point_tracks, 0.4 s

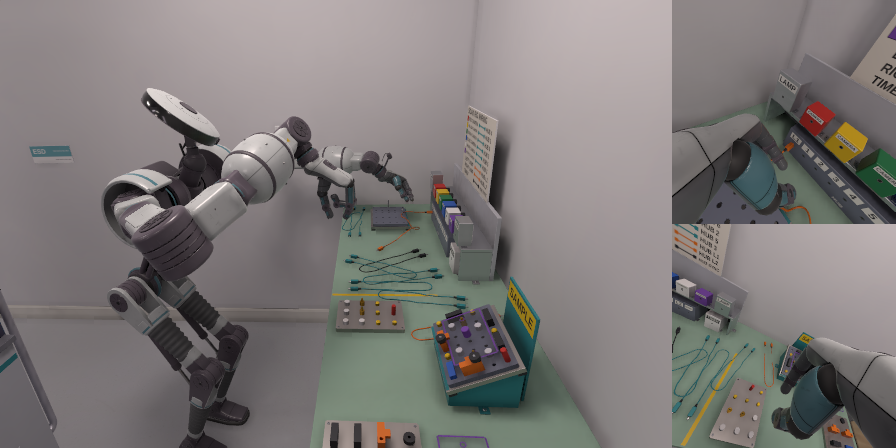R 6 -32 1141, 4 92 40, 96 7 -25, 13, tips 22 35 153, 23 81 155, 8 54 93. L 345 -124 1887, 47 85 -25, -58 9 -81, 12, tips 21 -35 153, 23 -81 155, 9 -54 93. Base. Camera 786, -4 -92 -40
0: (335.5, 171.6, 1.093)
1: (331.5, 211.6, 1.145)
2: (342.5, 212.3, 1.136)
3: (0.022, 0.035, 0.153)
4: (0.023, 0.081, 0.155)
5: (0.008, 0.054, 0.093)
10: (394.7, 176.4, 1.917)
11: (406.0, 197.1, 1.874)
12: (408.9, 196.9, 1.900)
13: (0.021, -0.035, 0.153)
14: (0.023, -0.081, 0.155)
15: (0.009, -0.054, 0.093)
base: (0.000, 0.000, 0.000)

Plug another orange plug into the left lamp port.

0: (335.6, 171.6, 1.093)
1: (331.5, 211.6, 1.145)
2: (342.6, 212.4, 1.136)
3: (0.022, 0.034, 0.153)
10: (396.4, 173.3, 1.890)
11: (402.5, 195.7, 1.844)
12: (407.3, 195.6, 1.864)
14: (0.023, -0.082, 0.155)
